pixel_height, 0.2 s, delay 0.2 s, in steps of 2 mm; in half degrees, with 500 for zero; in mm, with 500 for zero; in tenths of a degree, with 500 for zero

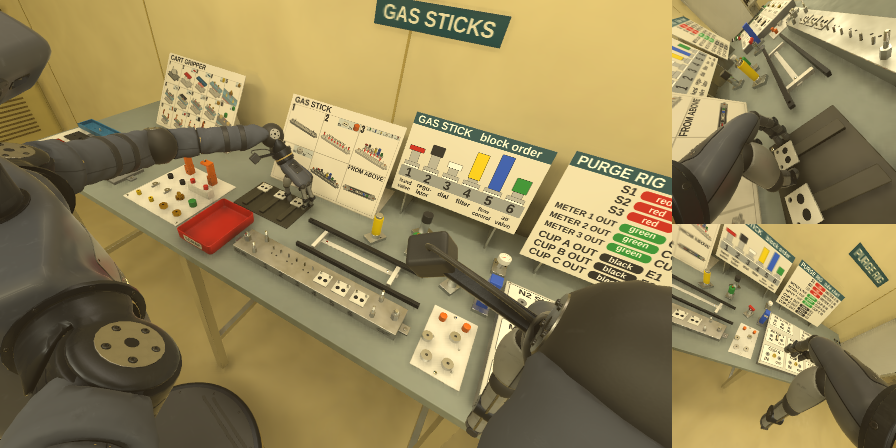R 192 313 139, 0 100 0, 71 0 70, 96, tips 15 -12 123, 21 106 124, 4 106 125, -13 107 122, -28 104 102. L -76 657 842, 0 100 0, -86 0 51, 46, tips 15 -17 125, 24 -78 126, 6 -77 125, -10 -40 66, -22 -39 59. Base. Camera 1520, 5 66 75, 100 -8 0

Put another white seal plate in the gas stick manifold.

R503376604 L296200432500500500489t500496500i500507500m500504500r500500500l500500500 B500500500
